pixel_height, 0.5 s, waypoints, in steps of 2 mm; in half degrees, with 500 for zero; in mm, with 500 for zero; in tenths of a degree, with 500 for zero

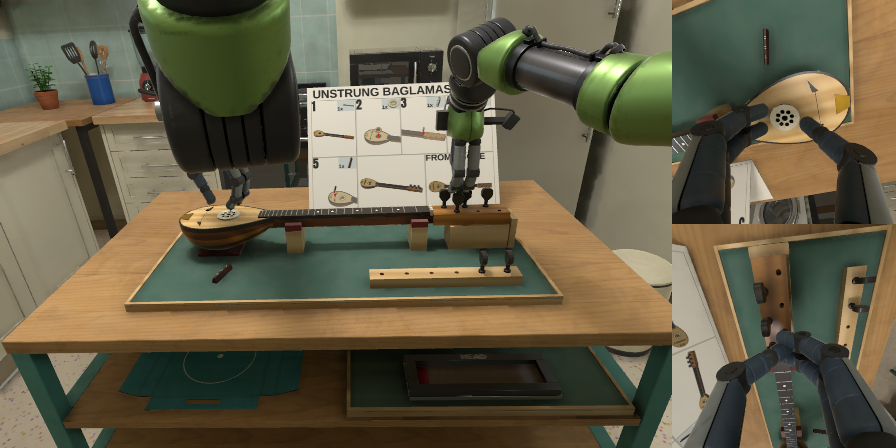R 205 278 702, 1 100 0, -3 0 -100, 0, tips 0 1 141, 12 0 144, -12 0 144. L -219 284 711, 0 100 0, -92 0 39, 34, tips 0 26 145, 12 -25 146, -12 -25 147. Base. Camera 1289, -2 44 90, 100 5 0

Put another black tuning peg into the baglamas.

R459180511500500500515t500483504i500515502m500515502 L221196502500500500499t500500500i500500500m500500500 B500500500
